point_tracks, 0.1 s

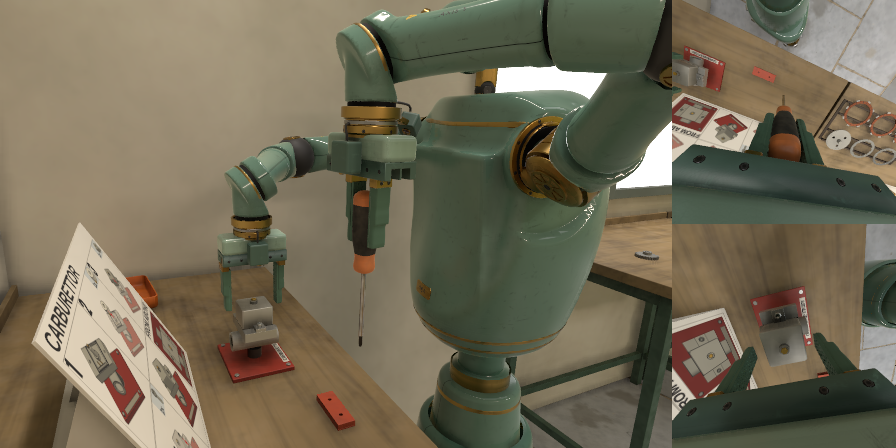R -148 134 818, -2 97 24, 90 -8 42, 80. L 37 12 561, -3 97 23, 58 20 -79, 29. Base. Camera 444, 3 -97 -23
0: (251.0, 233.2, 0.790)
1: (224.3, 302.4, 0.797)
2: (278.9, 294.0, 0.839)
10: (369.2, 133.5, 0.534)
11: (377.8, 237.7, 0.542)
12: (352.7, 228.9, 0.580)
base: (0.000, 0.000, 0.000)

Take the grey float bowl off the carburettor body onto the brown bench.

0: (251.0, 241.3, 0.793)
1: (224.3, 310.1, 0.800)
2: (278.7, 301.4, 0.842)
10: (369.3, 133.4, 0.533)
11: (370.1, 234.8, 0.553)
12: (359.8, 231.2, 0.569)
